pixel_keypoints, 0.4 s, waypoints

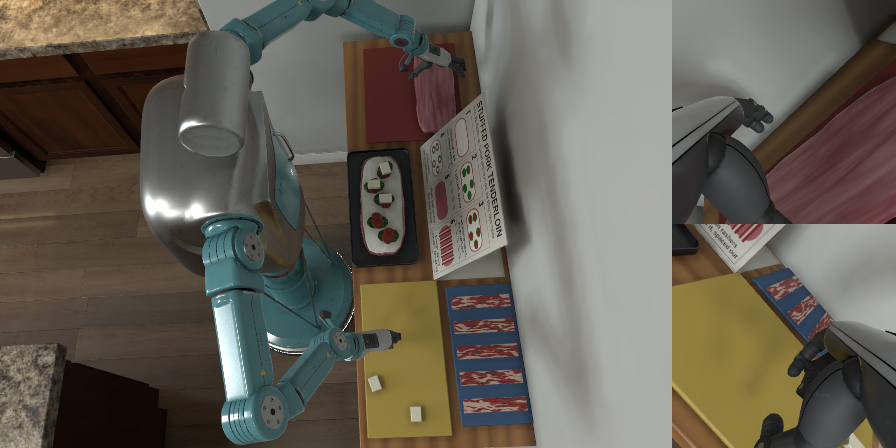R 104 308 1428, 10 38 92, 98 -22 -2, 28, tips 16 17 107, 16 77 108, 7 43 74. L 306 -448 1715, 9 38 92, -100 4 8, 96, tips 15 32 111, 21 -125 112, 4 -125 113. Base. Camera 2367, -9 -38 -92

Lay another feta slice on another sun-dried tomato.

R536726480527739482549731482t500500500i500500500m500500499 L601242500t499501499m500500500 B500500500
